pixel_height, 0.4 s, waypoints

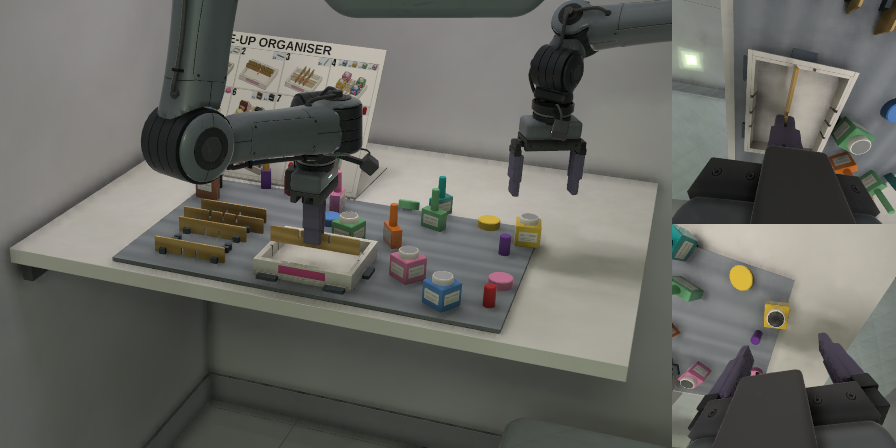R 375 642 1648, 0 100 0, 99 0 14, 94. L -16 697 1543, 0 100 1, 32 -1 95, 3. Base. Camera 767, 1 40 92, 100 -3 0

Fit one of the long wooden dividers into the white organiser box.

R543186126 L312237065499501500497 B500500500
